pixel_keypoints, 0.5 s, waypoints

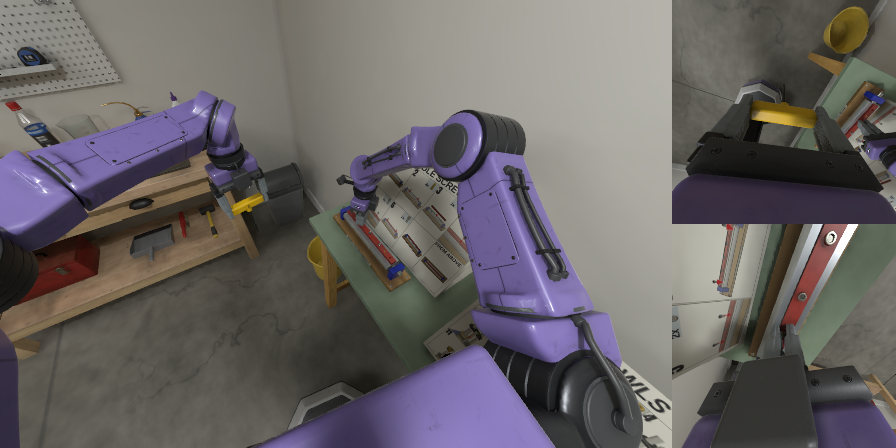R 87 -14 799, 0 65 76, -46 68 -57, 8. L -221 -51 572, -1 65 76, 75 -50 43, 83. Base. Camera 689, 0 -65 -76

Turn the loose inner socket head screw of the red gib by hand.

R527454501527487506521499494 L394407500427455496393481504 B500500500
